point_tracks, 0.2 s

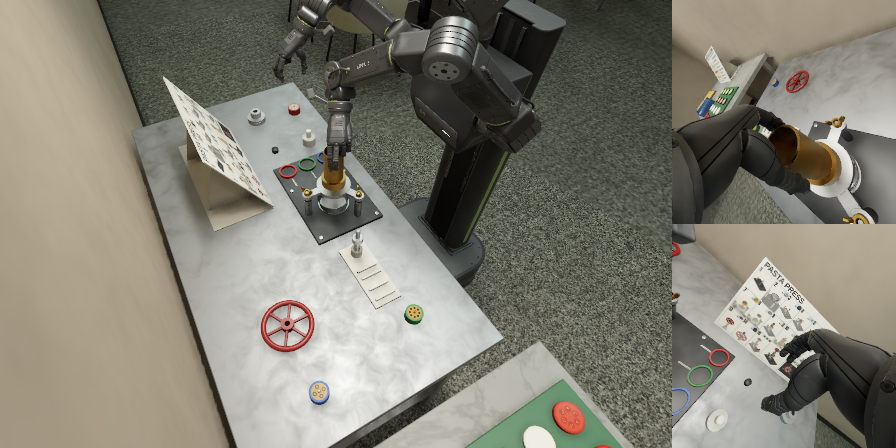R -127 -437 1109, 0 60 80, -88 38 -29, 58, tips 12 4 105, 20 75 106, 5 75 106, -8 34 55, -18 33 50. L -4 -182 1023, 2 60 80, 6 -80 60, 72, tips 13 3 105, 20 -82 106, 6 -81 105, -8 -34 55, -18 -33 50. Base. Camera 916, 0 -60 -80
0: (287.2, 31.9, 1.013)
1: (303.6, 69.6, 1.120)
2: (279.1, 76.8, 1.098)
3: (0.012, 0.004, 0.105)
4: (0.020, 0.075, 0.106)
5: (0.005, 0.075, 0.106)
6: (-0.008, 0.034, 0.055)
7: (-0.018, 0.033, 0.050)
10: (332.3, 118.7, 0.927)
11: (334.5, 143.9, 1.050)
12: (332.3, 167.4, 0.995)
13: (0.013, 0.003, 0.105)
14: (0.020, -0.082, 0.106)
15: (0.006, -0.081, 0.105)
16: (-0.008, -0.034, 0.055)
17: (-0.018, -0.033, 0.050)
base: (0.000, 0.000, 0.000)

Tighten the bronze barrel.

0: (287.2, 31.9, 1.013)
1: (303.6, 69.7, 1.120)
2: (279.0, 76.8, 1.098)
4: (0.020, 0.074, 0.106)
10: (332.2, 118.6, 0.927)
11: (334.2, 146.5, 1.044)
12: (332.4, 164.5, 1.002)
13: (0.013, -0.009, 0.105)
14: (0.020, -0.071, 0.106)
15: (0.006, -0.069, 0.105)
